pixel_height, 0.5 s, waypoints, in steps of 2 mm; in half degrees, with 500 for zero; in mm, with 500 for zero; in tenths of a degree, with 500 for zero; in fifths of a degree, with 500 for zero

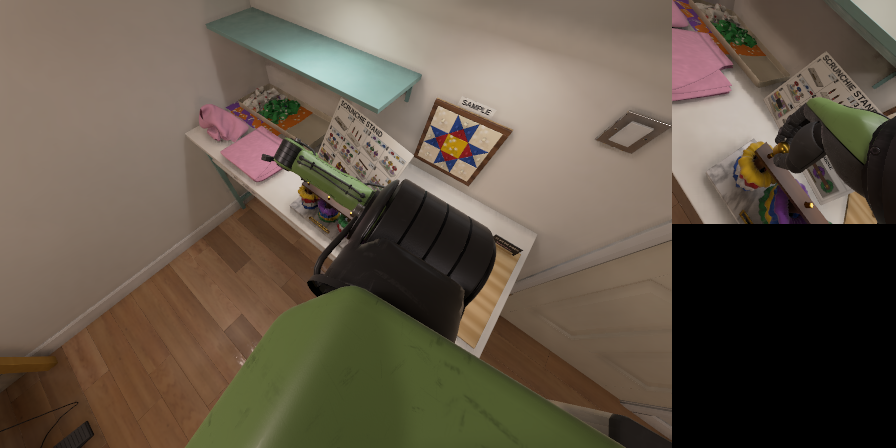R -106 621 561, 0 100 0, 31 0 95, 15, tips 15 31 124, 24 60 126, 6 61 126, -10 41 60. Base. Head -58 60. Camera 1570, 0 87 50, 100 0 0

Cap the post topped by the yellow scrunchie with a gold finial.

R305175473499498500486t500502500i499499500m500499499r500500501 B500500500
